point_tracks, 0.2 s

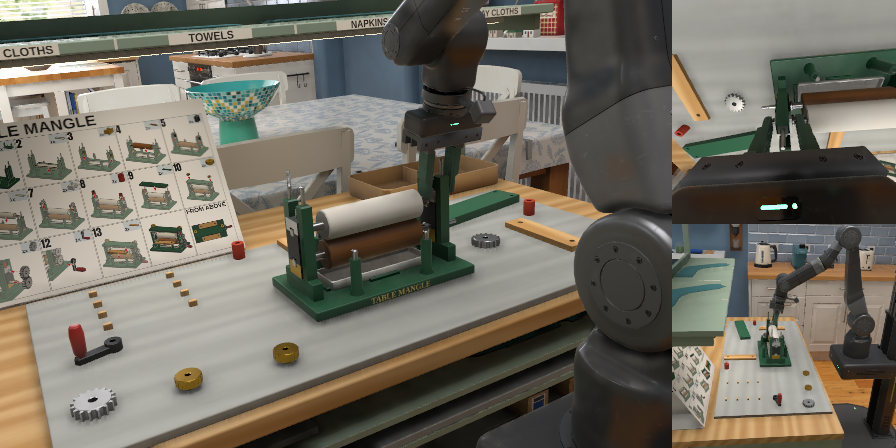R 153 -57 955, -2 88 47, -87 22 -44, 32. Base. Camera 1184, -7 -94 -32
0: (443.9, 109.0, 0.898)
1: (449.4, 182.1, 0.966)
2: (421.9, 188.7, 0.943)
base: (0.000, 0.000, 0.000)

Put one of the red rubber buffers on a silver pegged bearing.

0: (443.7, 106.5, 0.898)
1: (449.2, 179.9, 0.966)
2: (421.6, 186.3, 0.943)
